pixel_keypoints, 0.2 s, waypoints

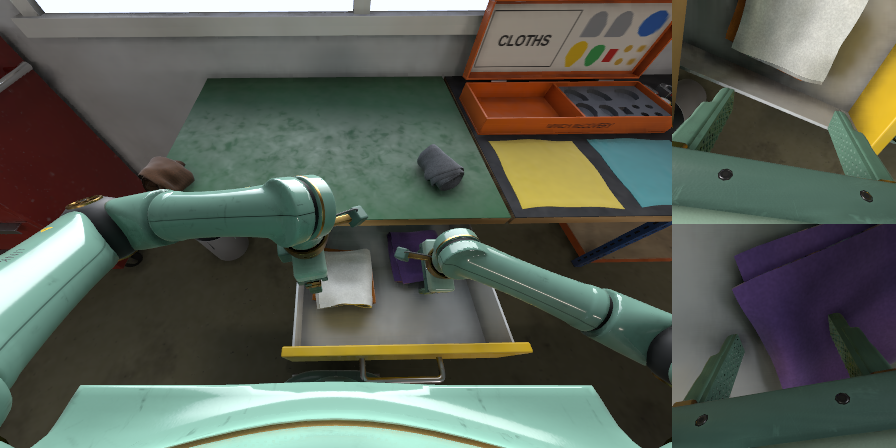R 221 128 628, 0 36 93, -1 -93 36, 78. L -45 77 471, 0 45 89, 18 88 -44, 87. Base. Head 0 57. Camera 1280, 0 -54 -84

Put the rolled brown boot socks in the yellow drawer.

R603555490588603483581545492 L451505495467587495456507498 E501500
